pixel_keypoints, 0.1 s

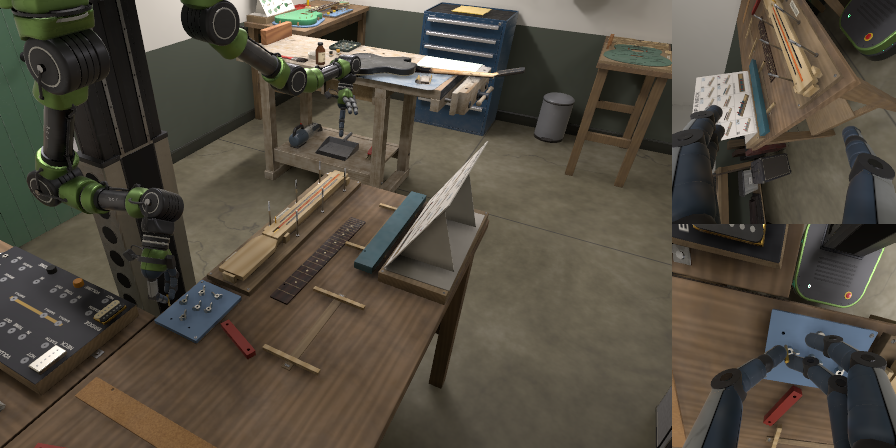R -424 180 1194, -2 82 57, 19 -55 81, 8, tips 0 -6 144, 12 31 147, -12 8 144. L 42 -391 1856, 6 92 -40, -29 40 87, 126, tips 0 75 145, 12 -74 147, -12 -74 147. Base. Camera 1787, 2 -82 -57

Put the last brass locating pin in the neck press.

R322526491330589494333581488t500503499i500500500m500495498 L508310500 B500500500
